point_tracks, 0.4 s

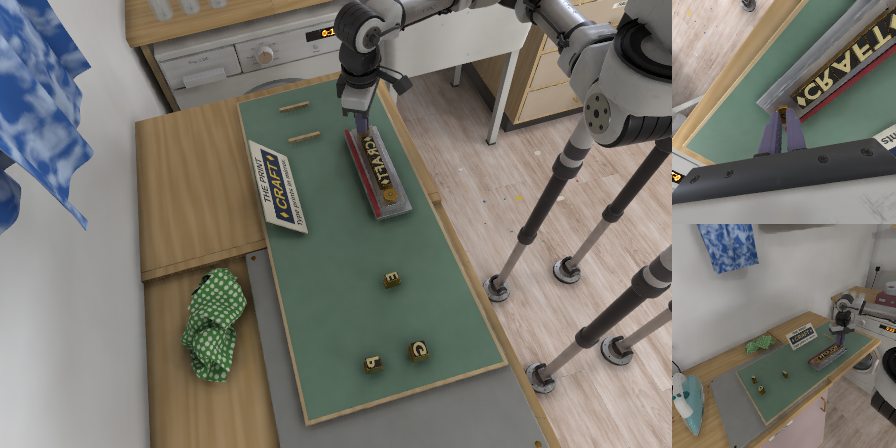R 56 -205 943, 8 53 84, -27 83 -49, 9. Base. Camera 1624, -8 -53 -84
0: (360.0, 77.1, 0.842)
1: (363.6, 118.7, 0.950)
2: (360.3, 128.6, 0.936)
base: (0.000, 0.000, 0.000)

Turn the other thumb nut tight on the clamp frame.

0: (359.1, 78.3, 0.843)
1: (367.8, 122.1, 0.947)
2: (354.9, 127.1, 0.942)
